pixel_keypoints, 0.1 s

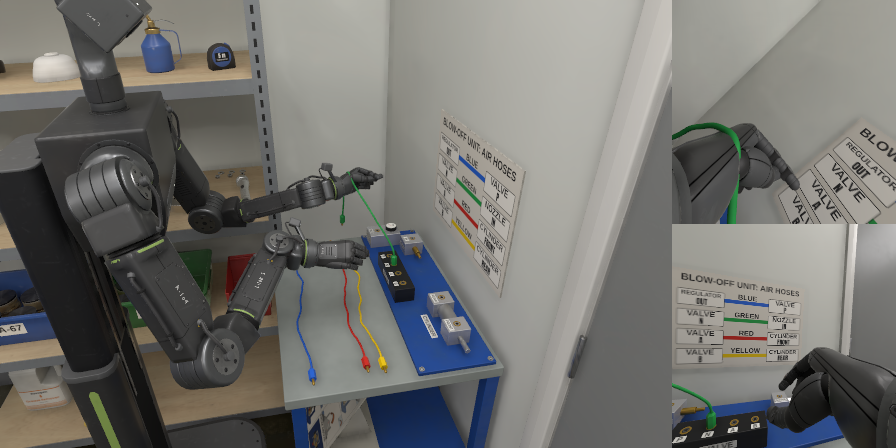R 55 74 1068, 61 27 75, 79 -20 -57, 13, tips 12 21 105, 13 57 105, 5 37 62, -8 34 55, -18 33 50. L 123 -129 1242, 98 5 -18, -18 50 -85, 0, tips 10 -52 97, 18 -21 94, 5 -41 56, -9 -36 47, -19 -36 43. Base. Camera 767, -3 -87 -50

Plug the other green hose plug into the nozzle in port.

R484529481515556472524551476t500500500i500500500m500500500l500500500 L485436509527442509528438509t505488492i502506495m500502498r500500500l500500500 B500500500
